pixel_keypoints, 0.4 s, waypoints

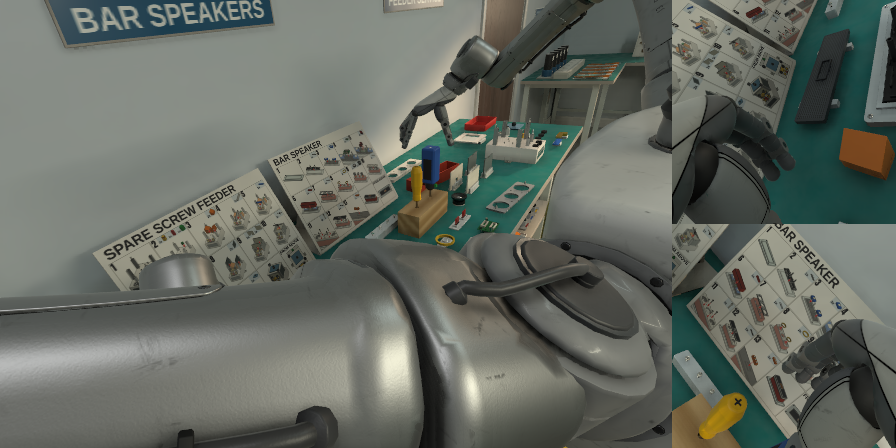R 252 -224 976, 11 87 49, -95 -6 32, 104, tips 9 -10 133, 25 112 135, 7 113 135, -11 113 131. L -132 197 577, 11 86 49, 4 49 -87, 51, tips 13 -18 134, 26 -84 135, 7 -84 136, -11 -43 71. Base. Camera 565, -11 -87 -49

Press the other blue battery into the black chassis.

R590310500 L277649412293771413325705426t500500500m500501500r500500500 B500500500
